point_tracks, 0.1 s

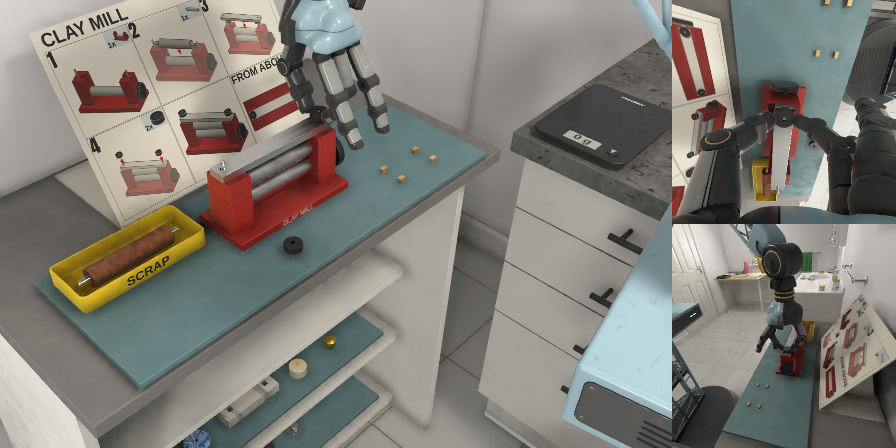R -27 -177 1143, -1 78 63, 73 44 -53, 21, tips 0 -23 176, 30 100 175, 0 21 177, -30 103 173. Camera 736, 1 -77 -63
0: (316.5, 29.2, 1.067)
1: (306.9, 99.5, 1.154)
2: (326.6, 109.3, 1.132)
3: (0.000, -0.023, 0.176)
4: (0.030, 0.100, 0.175)
5: (0.000, 0.021, 0.177)
6: (-0.030, 0.103, 0.173)

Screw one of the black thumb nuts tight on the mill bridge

0: (317.3, 29.3, 1.067)
1: (312.9, 100.5, 1.152)
2: (322.9, 108.0, 1.135)
3: (0.000, -0.012, 0.172)
5: (0.000, 0.005, 0.172)
6: (-0.030, 0.106, 0.171)
